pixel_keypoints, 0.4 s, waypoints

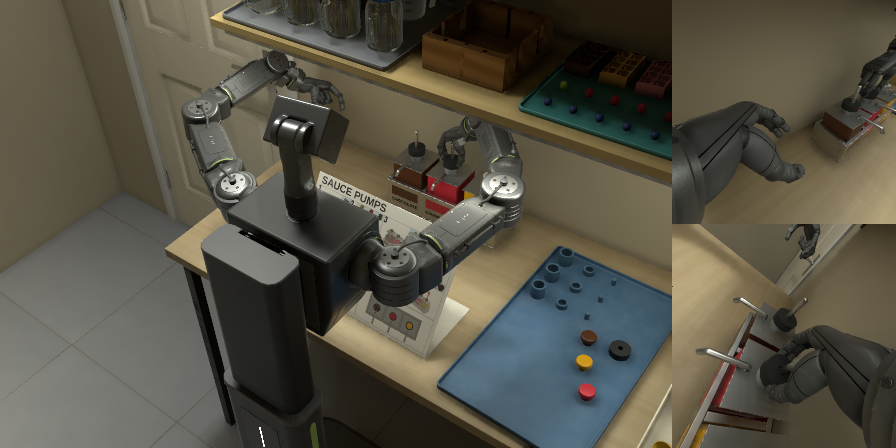R 303 -168 1972, 6 75 65, -60 -50 63, 40, tips 12 13 104, 20 65 105, 5 67 105, -8 34 53, -18 33 48. L -11 -315 2095, 44 89 11, -80 44 -42, 49, tips 13 -8 104, 20 -70 106, 5 -70 106, -8 -34 55, -18 -33 50. Base. Camera 1391, -6 -75 -66

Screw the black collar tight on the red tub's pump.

R616346500615411501614396499t501515497i499492499m499493499r500500497l501500497 L476271500486336501504324499t500501500i500500500m500500500l500500500 B500500500
